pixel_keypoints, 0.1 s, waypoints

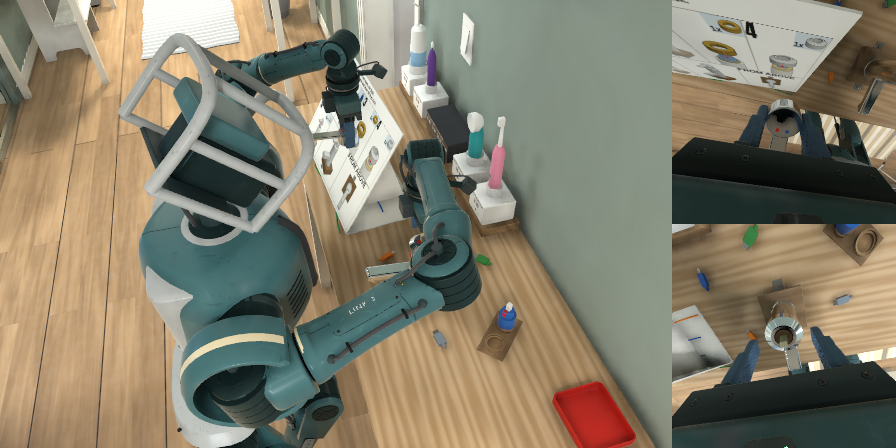R 176 24 1210, 9 70 71, 21 69 -70, 72. L 25 -196 1307, 8 69 72, 22 69 -69, 44. Base. Camera 1062, -9 -70 -71

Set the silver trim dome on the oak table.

R586465514578504513591551513 L507297500514377502508356497 B501500500
